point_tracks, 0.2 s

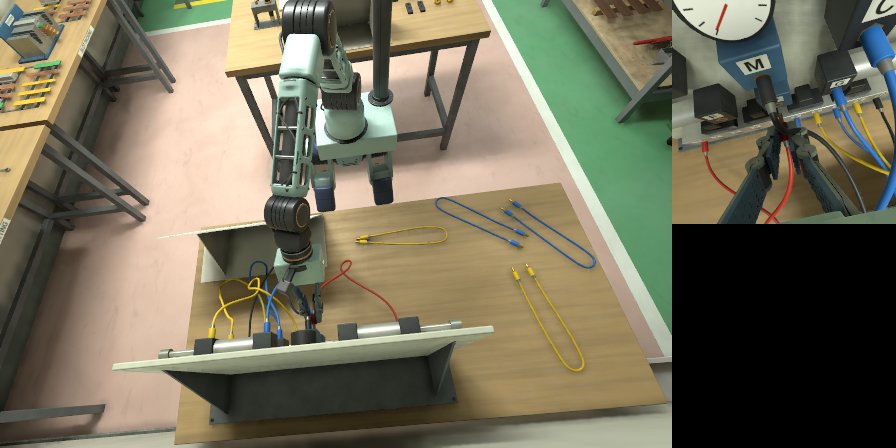R -55 212 753, 13 83 54, -99 12 5, 13. Base. Camera 967, -11 -45 -89
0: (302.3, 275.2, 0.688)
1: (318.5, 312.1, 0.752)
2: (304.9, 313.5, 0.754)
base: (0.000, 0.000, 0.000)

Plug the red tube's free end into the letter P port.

0: (303.0, 279.2, 0.686)
1: (316.7, 316.0, 0.751)
2: (308.3, 316.9, 0.752)
